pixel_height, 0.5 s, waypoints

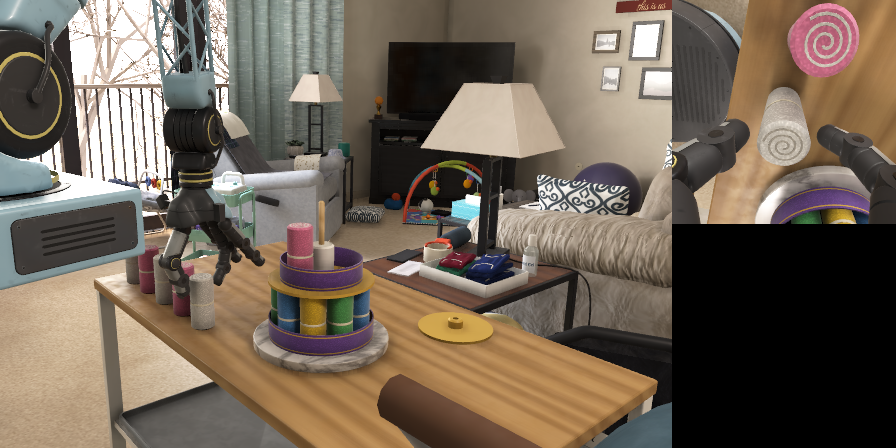R -247 380 1084, 0 100 0, 59 0 80, 59, tips 0 -43 176, 30 121 160, 0 40 178, -30 125 157. Camera 473, 0 24 97, 100 -1 0

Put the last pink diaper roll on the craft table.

R199262125500500500501t500499500i500505495m500500500r500499501
